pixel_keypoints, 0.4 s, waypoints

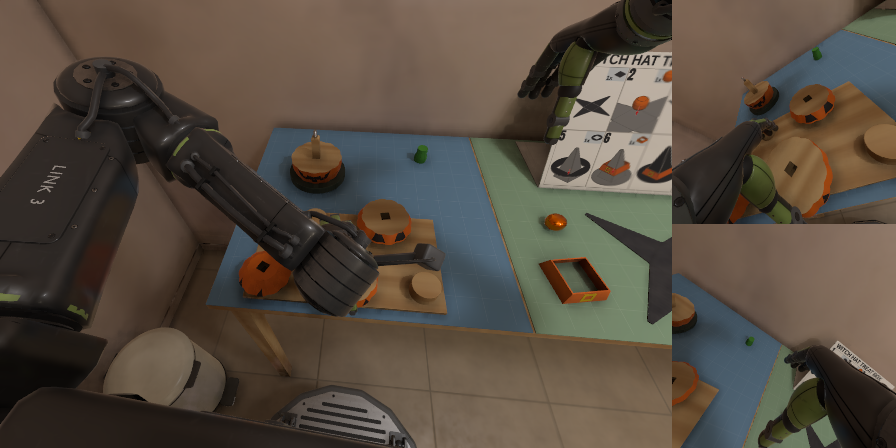R 288 -161 403, 0 62 79, 15 -78 61, 96, tips 15 -12 123, 21 106 124, 4 106 125, -13 107 122, -28 104 102. L 19 76 494, 7 59 81, 9 80 -59, 96, tips 15 28 113, 21 -122 114, 4 -122 115, -12 -123 111, -29 -119 91. Base. Camera 514, 0 -62 -79

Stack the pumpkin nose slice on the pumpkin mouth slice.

R762177502713366502689301502 L507524561513623553506536546i500500500m500500500r500500500l500500500
